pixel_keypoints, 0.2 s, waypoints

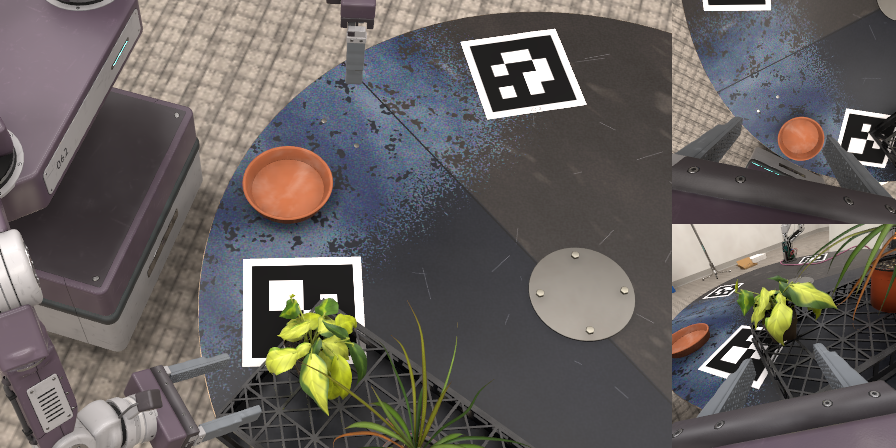R -141 229 1493, 76 -16 63, 52 73 -44, 80. L 29 -268 1605, -3 53 84, -4 84 -54, 110. Camera 1718, 2 -53 -85

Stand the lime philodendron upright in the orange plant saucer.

R325777500382700500416785500 L522149500
